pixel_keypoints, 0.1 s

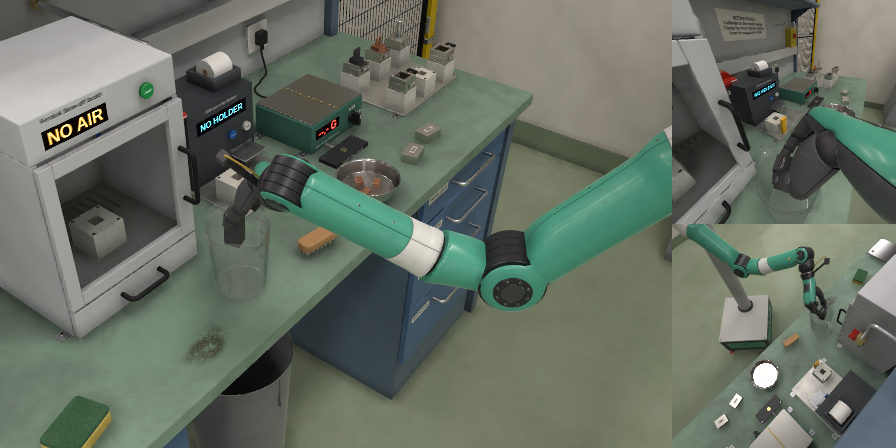R -180 -21 1321, -56 54 63, 30 -58 76, 12, tips 23 35 153, 24 79 154, 9 56 79. Camera 973, 4 -79 -61

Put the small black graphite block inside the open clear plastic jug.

R430443515396502518400493510t502516495i502484495m500500500
